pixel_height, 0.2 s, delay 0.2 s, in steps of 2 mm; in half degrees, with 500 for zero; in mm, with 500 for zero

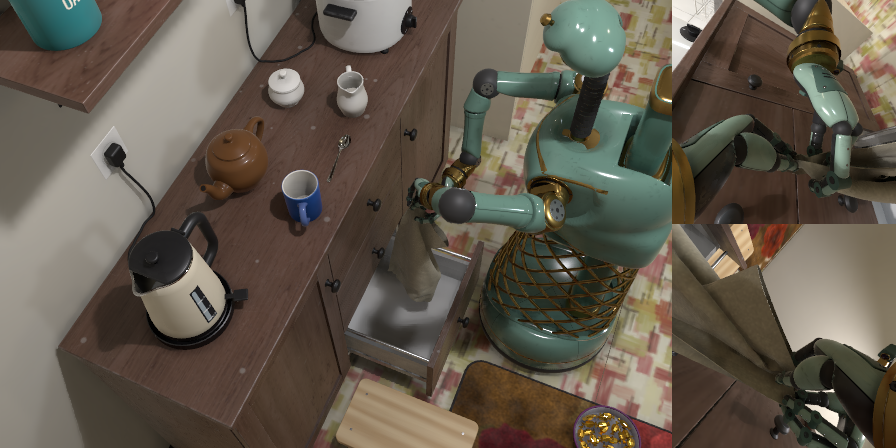R 65 1483 992, -97 14 -20, 21 0 -98, 2, tips 13 47 102, 18 57 108, 4 67 105. L 57 1456 997, -38 92 2, 18 9 -98, 0, tips 12 -33 106, 18 -42 105, 4 -41 107. Camera 2068, -8 84 54, 100 10 0

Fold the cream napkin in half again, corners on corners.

R418209293500500500499t501502499i500503500m500500500 L412203306500500500501t502483495i499510496m500507496
